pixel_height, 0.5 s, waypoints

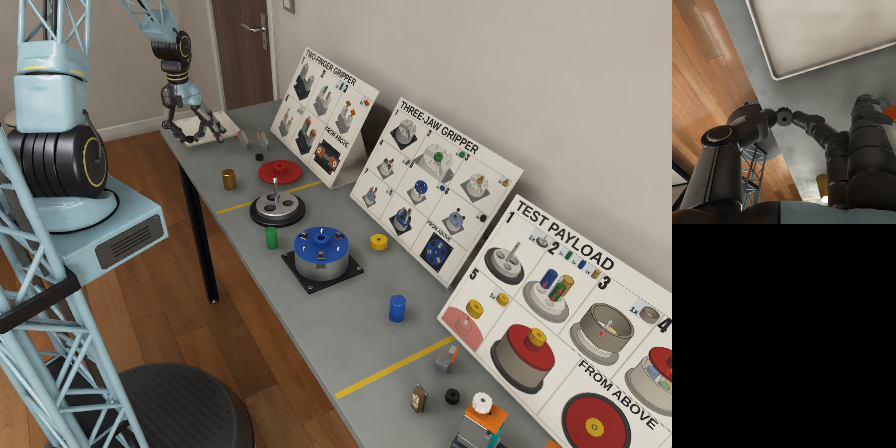R -454 719 1391, 0 100 0, 98 0 18, 17, tips 0 -21 175, 30 102 174, 0 20 178, -30 95 177. Camera 784, 0 61 79, 100 0 0

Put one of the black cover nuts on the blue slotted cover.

R205120131500528500485t500513495i500506496m500479492r500500499
